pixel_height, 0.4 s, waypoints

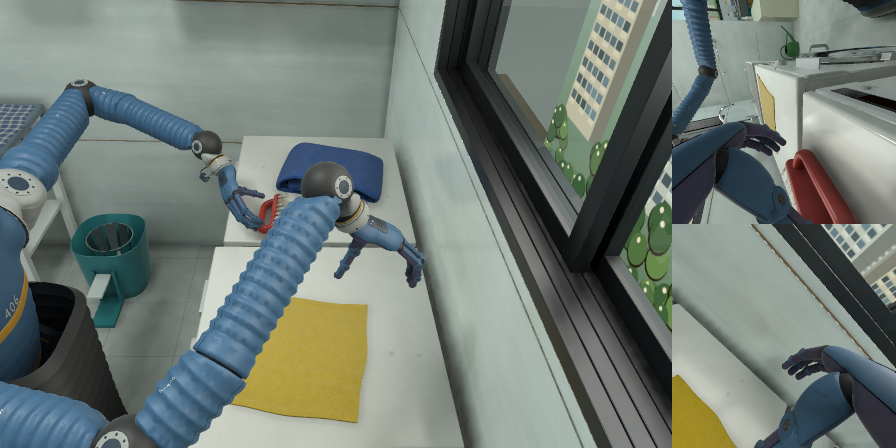R 105 717 740, 0 100 0, 100 0 4, 116, tips 15 -27 139, 23 111 142, 6 111 142, -11 111 137. L -181 941 1217, 77 64 -1, 2 -2 100, 116, tips 15 29 138, 23 -110 142, 6 -110 142, -10 -111 137. Camera 996, 3 63 78, 100 -4 0

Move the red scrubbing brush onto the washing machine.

R373273278500500500500 L258212054500499503483t500490504i500517500m500517500r500518500
